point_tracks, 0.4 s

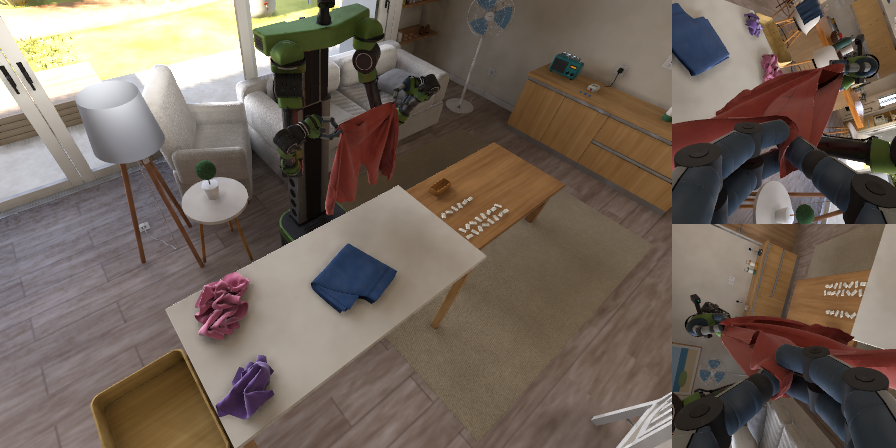R 6 -385 1462, 83 -2 55, -16 95 27, 0, tips 0 -3 145, 12 3 147, -12 6 147. L 274 -554 1631, -64 73 -24, -57 -66 -49, 0, tips 0 7 146, 12 -5 147, -12 -4 148. Base. Camera 2140, 5 -66 -75
0: (311.1, 125.3, 1.396)
1: (336.9, 126.6, 1.459)
2: (336.2, 131.6, 1.465)
3: (0.000, -0.003, 0.145)
4: (0.012, 0.003, 0.147)
5: (-0.012, 0.006, 0.147)
10: (410.3, 85.2, 1.659)
11: (393.8, 100.2, 1.626)
12: (395.9, 103.8, 1.636)
13: (0.000, 0.007, 0.146)
14: (0.012, -0.005, 0.147)
15: (-0.012, -0.004, 0.148)
base: (0.000, 0.000, 0.000)

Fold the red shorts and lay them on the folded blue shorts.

0: (310.1, 125.8, 1.400)
1: (335.5, 126.1, 1.465)
2: (334.9, 131.1, 1.471)
3: (0.000, 0.030, 0.122)
4: (0.012, -0.022, 0.131)
5: (-0.012, -0.021, 0.131)
10: (409.7, 85.4, 1.665)
11: (392.6, 99.9, 1.633)
12: (394.8, 103.5, 1.642)
13: (0.000, -0.026, 0.123)
14: (0.012, 0.021, 0.131)
15: (-0.012, 0.024, 0.131)
